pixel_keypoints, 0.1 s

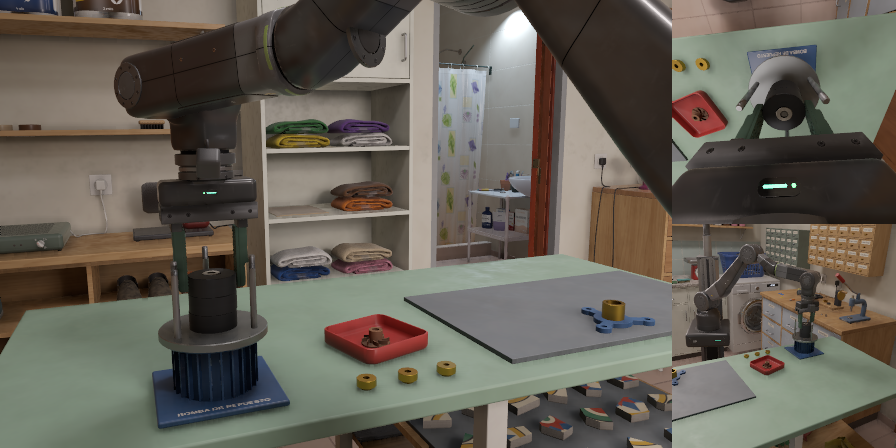R -151 66 688, 2 99 16, -94 7 -33, 57. Camera 318, -1 -99 -16

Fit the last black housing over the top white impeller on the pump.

R371433500413573504337585496
